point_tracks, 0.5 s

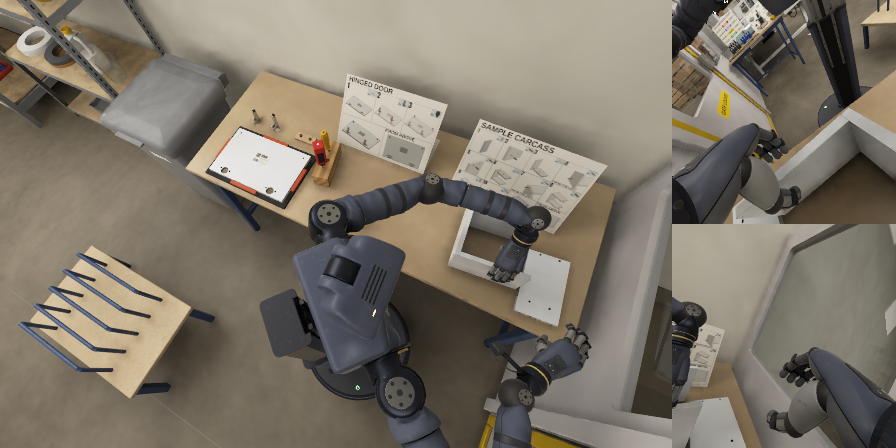R 565 281 872, 52 -19 83, 66 -53 -54, 49, tips 15 15 124, 21 79 126, 4 79 125, -13 80 121, -28 82 110. L 528 138 1127, 11 39 91, 51 -81 28, 49, tips 15 -15 124, 21 -79 126, 4 -79 125, -12 -80 122, -28 -81 110. Base. Camera 1282, -11 -40 -91
0: (557.1, 357.3, 0.772)
1: (542.9, 337.7, 0.890)
2: (570.3, 328.1, 0.853)
3: (0.015, 0.015, 0.124)
4: (0.021, 0.079, 0.126)
5: (0.004, 0.079, 0.125)
6: (-0.013, 0.080, 0.121)
7: (-0.028, 0.082, 0.110)
10: (507.5, 253.6, 1.018)
11: (498.8, 256.0, 1.137)
12: (490.7, 273.7, 1.118)
13: (0.015, -0.015, 0.124)
14: (0.021, -0.079, 0.126)
15: (0.004, -0.079, 0.125)
16: (-0.012, -0.080, 0.122)
17: (-0.028, -0.081, 0.110)
base: (0.000, 0.000, 0.000)

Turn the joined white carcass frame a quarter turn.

0: (557.0, 357.1, 0.772)
1: (542.8, 337.6, 0.890)
2: (570.3, 327.9, 0.853)
5: (0.004, 0.078, 0.125)
10: (501.8, 258.7, 1.065)
11: (494.1, 260.4, 1.185)
12: (486.2, 277.6, 1.165)
13: (0.015, -0.014, 0.124)
15: (0.004, -0.078, 0.125)
16: (-0.012, -0.081, 0.122)
17: (-0.028, -0.082, 0.109)
